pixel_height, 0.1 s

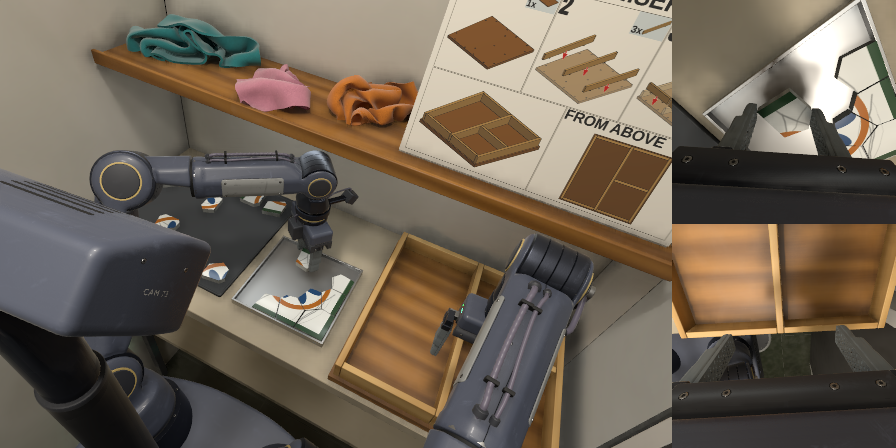R 275 544 278, 0 100 0, 91 0 -41, 110. L 16 671 575, 0 100 0, 42 0 -91, 58. Base. Camera 717, 8 70 71, 99 -12 0

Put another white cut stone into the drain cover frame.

R474363173500500500500 L326257044501498499496
